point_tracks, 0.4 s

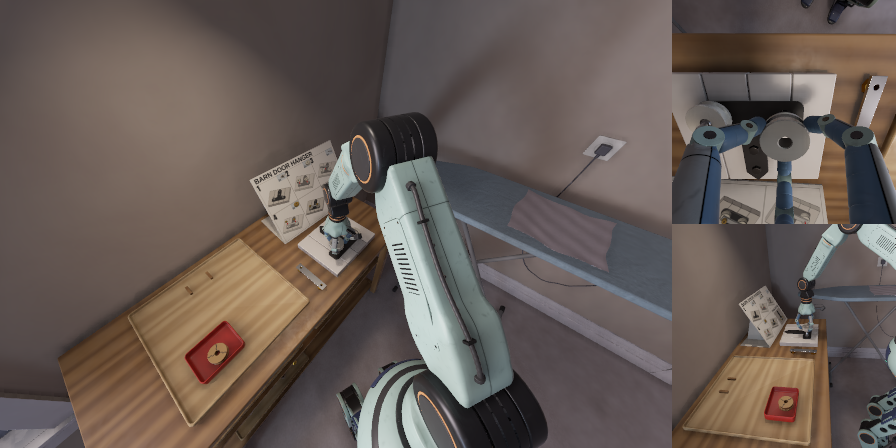R 4 74 863, 0 66 75, -94 26 -23, 50, tips 0 -31 146, 29 17 146, -29 17 146. Base. Camera 790, 0 -66 -75
0: (336.3, 221.5, 0.773)
1: (344.5, 239.7, 0.871)
2: (327.5, 244.6, 0.855)
3: (0.000, -0.031, 0.146)
4: (0.029, 0.017, 0.146)
5: (-0.029, 0.017, 0.146)
base: (0.000, 0.000, 0.000)

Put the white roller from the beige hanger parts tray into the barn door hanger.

0: (336.0, 223.4, 0.780)
1: (342.4, 241.7, 0.876)
2: (329.1, 245.6, 0.864)
3: (0.000, -0.019, 0.142)
4: (0.013, 0.008, 0.140)
5: (-0.013, 0.010, 0.141)
